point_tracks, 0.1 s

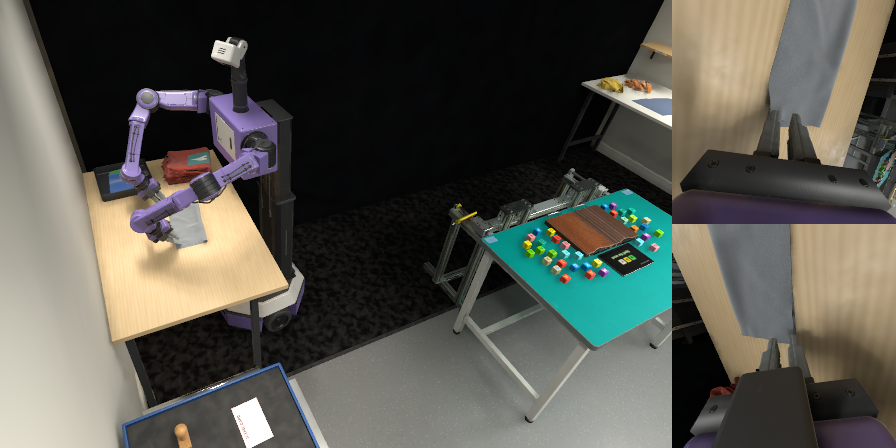R -812 -102 2120, 47 59 66, -79 61 2, 16. L -703 60 1943, 29 34 89, 79 -61 -2, 16. Base. Camera 2219, 8 -75 -65
0: (144.2, 185.0, 2.041)
1: (166.2, 199.0, 2.120)
2: (160.2, 203.6, 2.120)
10: (154.7, 227.7, 1.836)
11: (175.9, 234.4, 1.942)
12: (169.3, 239.5, 1.943)
base: (0.000, 0.000, 0.000)

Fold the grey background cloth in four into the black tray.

0: (144.8, 178.6, 2.025)
1: (164.4, 195.4, 2.105)
2: (157.7, 199.4, 2.102)
10: (155.6, 221.7, 1.817)
11: (174.3, 231.3, 1.925)
12: (166.9, 235.8, 1.922)
